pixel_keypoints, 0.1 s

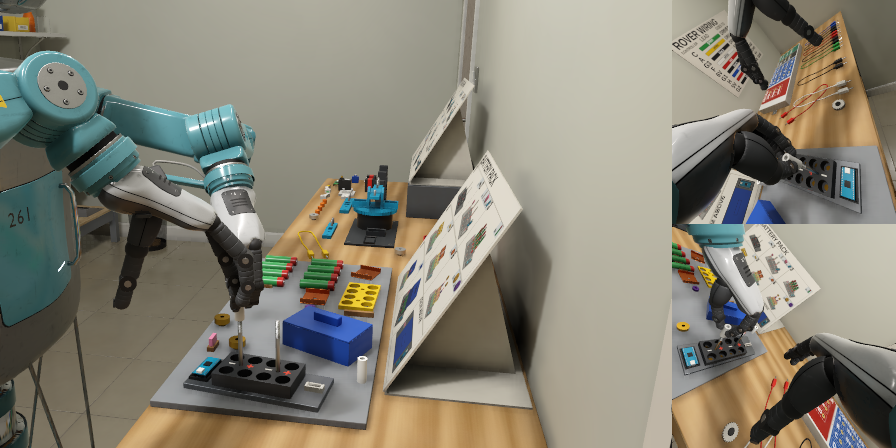R -156 71 614, -2 96 28, 98 -4 21, 96, tips 15 -12 123, 21 106 124, 4 106 125. L -124 93 767, -1 96 27, -49 -23 84, 4, tips 15 -36 124, 24 -56 125, 6 -55 125. Camera 442, 2 -96 -28

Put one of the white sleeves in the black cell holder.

R340431500 L399494508400625505406633510t500494498i499504499m500503499
